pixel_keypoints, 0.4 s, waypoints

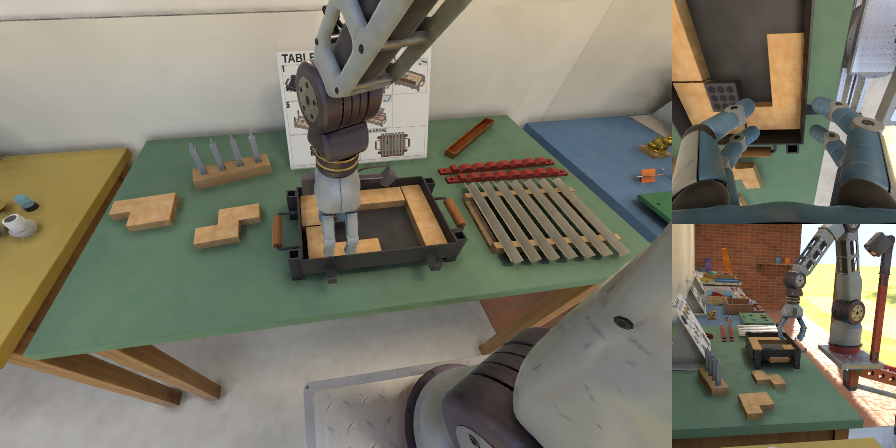R -1 13 497, -1 65 76, 14 76 -64, 63, tips 18 -40 147, 18 39 146, -18 39 147, -18 -39 147. Base. Camera 503, 0 -65 -76

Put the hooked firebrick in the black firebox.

R459406498464460504466515491t500495500i500506500m500506500r500494500
